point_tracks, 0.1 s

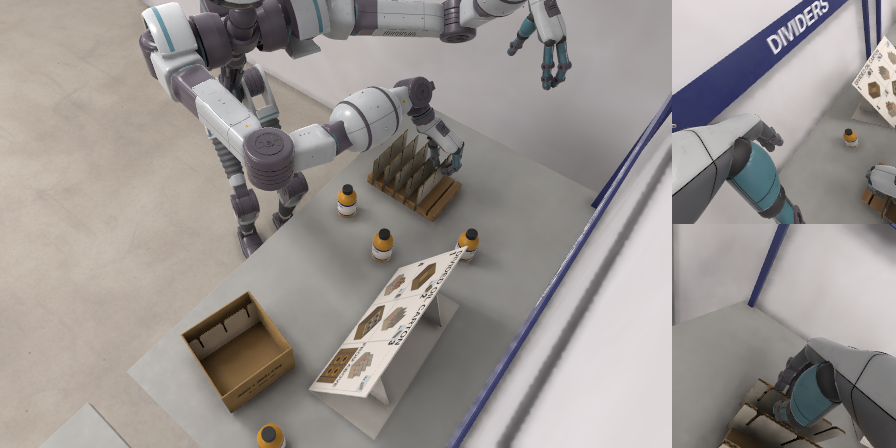R 316 -178 1460, 4 59 81, 78 49 -39, 13, tips 22 41 153, 34 74 155, 9 74 154. L 487 -396 1223, -1 57 82, -46 -73 51, 119, tips 21 14 152, 30 -130 154, 6 -130 154. Base. Camera 1213, 1 -57 -82
0: (446.9, 133.8, 1.363)
1: (436.3, 161.1, 1.467)
2: (445.7, 165.9, 1.454)
3: (0.022, 0.041, 0.153)
4: (0.034, 0.074, 0.155)
5: (0.009, 0.074, 0.154)
10: (547.4, 20.8, 1.124)
11: (512.2, 49.2, 1.258)
12: (548.9, 80.8, 1.187)
13: (0.021, 0.014, 0.152)
14: (0.030, -0.130, 0.154)
15: (0.006, -0.130, 0.154)
base: (0.000, 0.000, 0.000)

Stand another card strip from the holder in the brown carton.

0: (447.0, 133.7, 1.363)
1: (436.5, 161.1, 1.466)
2: (445.6, 165.7, 1.454)
3: (0.022, 0.042, 0.153)
4: (0.034, 0.072, 0.155)
5: (0.009, 0.073, 0.154)
10: (547.5, 20.8, 1.124)
11: (512.2, 49.2, 1.258)
12: (548.9, 80.9, 1.187)
